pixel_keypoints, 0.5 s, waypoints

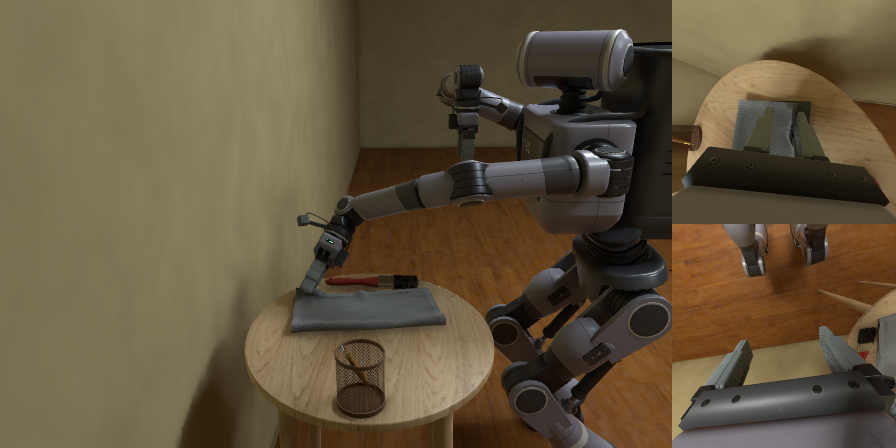R 345 -179 1440, 3 94 35, -11 35 -93, 94. L -63 144 1214, -47 84 -27, 2 32 95, 30. Camera 1312, -3 -94 -35

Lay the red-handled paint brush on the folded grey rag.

R629332500 L503503508480574513479566508
